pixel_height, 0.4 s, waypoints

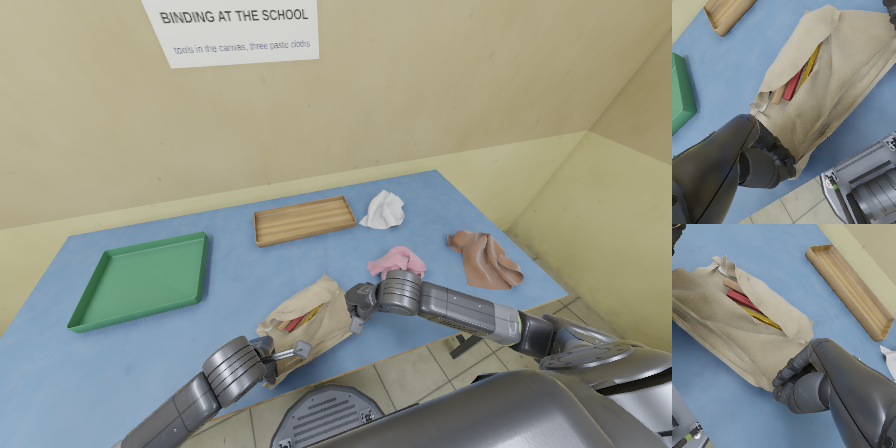R 61 620 239, 6 98 -20, -62 19 76, 0, tips 15 40 125, 22 52 126, 4 50 125, -13 47 122, -28 49 109. L -147 620 113, 9 94 -33, 26 -34 -90, 0, tips 14 -37 126, 21 -50 125, 4 -50 126, -13 -47 122, -27 -49 110. Base. Camera 664, 0 72 69, 100 0 0

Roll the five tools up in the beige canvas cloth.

R358319039t501513496i499491497m500497499r500500500l500501500 L272375039501500500500t502482494i499509497m500504498r500500500l500500500
